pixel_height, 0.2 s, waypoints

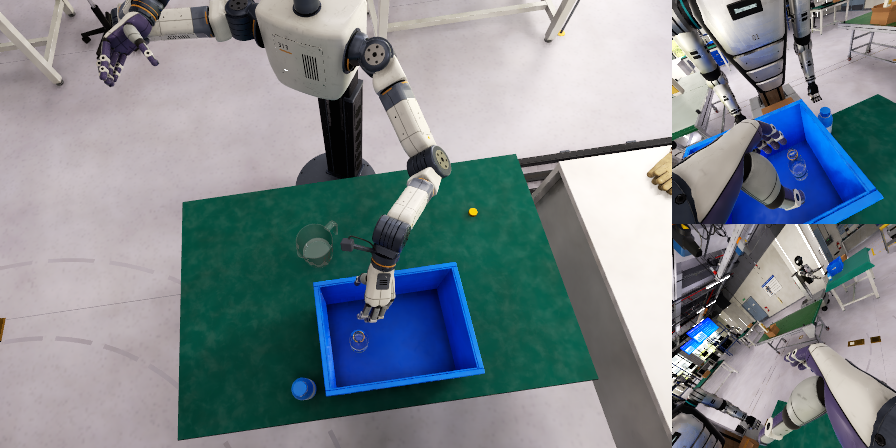R -513 678 685, 31 24 -92, -95 4 -31, 96, tips 15 -12 123, 21 106 124, 4 106 125, -13 107 122, -28 104 102. L 5 1028 224, -36 93 -3, -10 -1 99, 71, tips 15 -3 125, 21 -89 126, 4 -90 125, -13 -90 122, -28 -91 109. Camera 1350, -5 92 39, 100 6 0

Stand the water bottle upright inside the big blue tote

done
